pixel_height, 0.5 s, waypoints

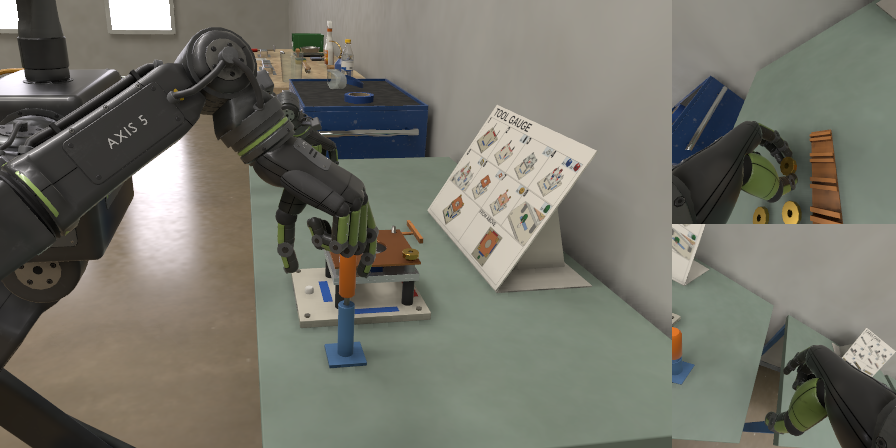R -4 269 557, 1 100 0, 99 -1 -12, 41, tips 15 9 124, 15 85 126, 7 44 74, -10 40 66, -22 39 60. L -29 484 1558, 0 100 0, -79 0 -61, 21, tips 16 -28 124, 24 -65 125, 6 -64 126, -10 -40 60, -21 -40 54. Base. Camera 517, 1 37 93, 100 -2 0

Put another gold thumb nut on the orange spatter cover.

R326262248500500500499t499500500m500500500r500500500l500500500 L330164090500511500485t500489498i499505499m500505498r500499497l500499497 B500500500
